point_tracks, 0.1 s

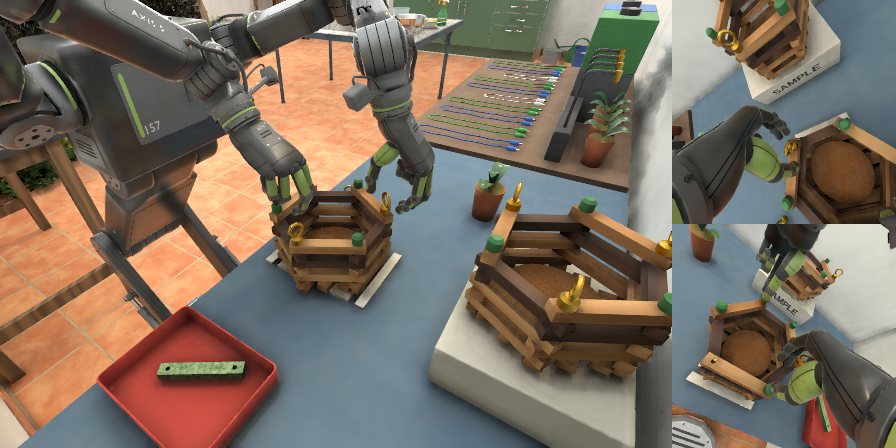R -82 -39 593, 2 78 62, 83 33 -44, 34, tips 15 23 124, 24 71 126, 7 72 126, -10 40 66, -21 39 60. L 87 -48 591, -29 65 70, -85 -50 12, 43, tips 15 -18 125, 24 -75 125, 7 -76 125, -9 -41 66, -21 -39 59. Base. Camera 482, -3 -78 -62
0: (277.8, 132.6, 0.518)
1: (274.2, 195.2, 0.604)
2: (298.8, 204.8, 0.581)
3: (0.015, 0.023, 0.124)
4: (0.024, 0.071, 0.126)
5: (0.007, 0.072, 0.126)
6: (-0.010, 0.040, 0.066)
7: (-0.021, 0.039, 0.060)
10: (419.4, 135.4, 0.507)
11: (370.5, 185.3, 0.595)
12: (403.2, 203.9, 0.587)
13: (0.015, -0.018, 0.125)
14: (0.024, -0.075, 0.125)
15: (0.007, -0.076, 0.125)
16: (-0.009, -0.041, 0.066)
17: (-0.021, -0.039, 0.059)
base: (0.000, 0.000, 0.000)

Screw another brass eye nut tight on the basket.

0: (277.6, 137.6, 0.524)
1: (274.0, 199.2, 0.609)
2: (298.7, 208.9, 0.585)
3: (0.017, 0.022, 0.125)
7: (-0.021, 0.040, 0.060)
10: (420.1, 130.1, 0.522)
11: (372.1, 190.3, 0.585)
12: (401.9, 198.7, 0.597)
13: (0.015, -0.023, 0.125)
14: (0.024, -0.070, 0.125)
15: (0.007, -0.071, 0.125)
17: (-0.021, -0.039, 0.058)
